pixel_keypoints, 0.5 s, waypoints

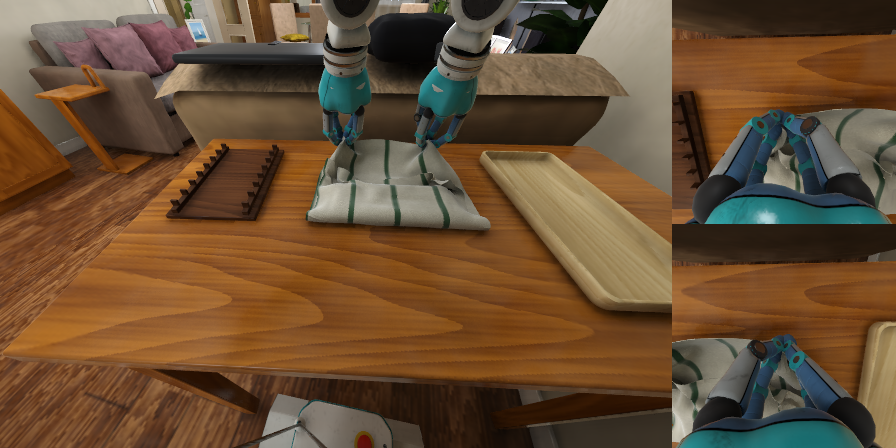R 175 -163 431, 2 45 89, 66 66 -35, 2, tips 0 -5 125, 5 0 127, 0 10 123, -8 0 124. L 15 -168 433, 2 46 89, 75 -59 29, 1, tips 0 4 124, 7 0 126, 0 -11 124, -8 0 125. Base. Head 10 45. Camera 241, 0 -71 -71

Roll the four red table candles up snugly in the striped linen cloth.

R627251411591354438598361443t500510495i483500493m500490495r510500494 L507246411509350440503357444t500493496i488500494m500508496r510500495
